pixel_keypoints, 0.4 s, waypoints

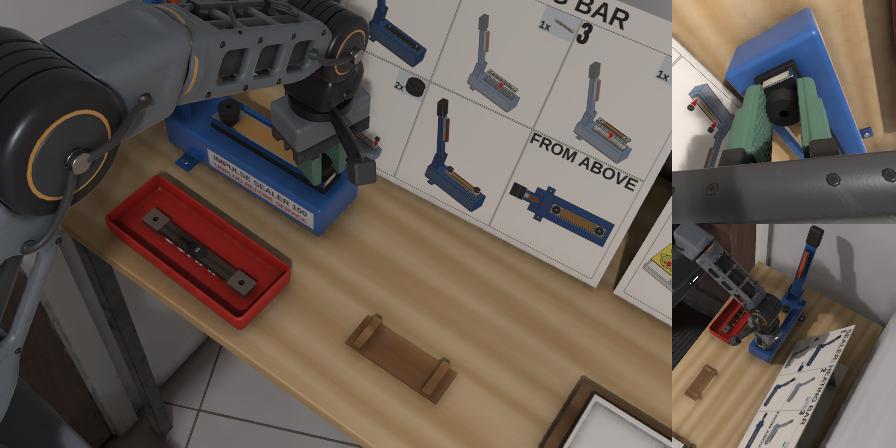R -18 -72 941, -2 58 82, -81 46 -35, 23. Camera 815, 2 -58 -81

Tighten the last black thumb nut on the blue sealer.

R484294500504388503464423497
